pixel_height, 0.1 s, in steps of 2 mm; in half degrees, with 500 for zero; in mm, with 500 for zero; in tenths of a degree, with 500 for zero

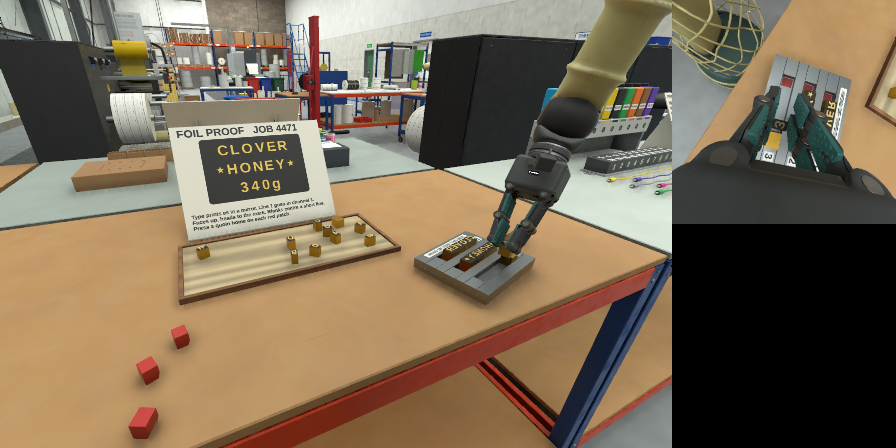R 306 270 503, -42 84 -34, -64 -1 77, 20. Base. Camera 1210, 0 43 90, 100 0 0

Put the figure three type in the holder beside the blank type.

R505240469500500500495 B500500500
